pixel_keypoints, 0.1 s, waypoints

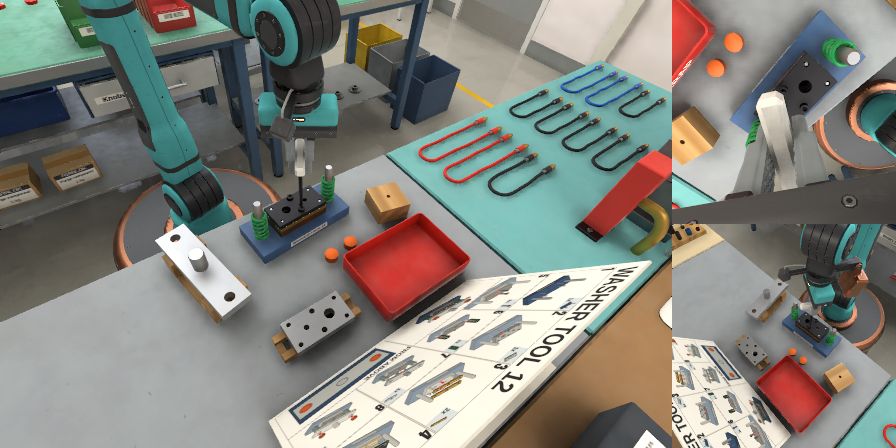R -60 -99 595, -6 63 78, -100 1 -9, 15. Camera 575, 6 -63 -77

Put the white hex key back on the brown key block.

R460309500467406497456404502
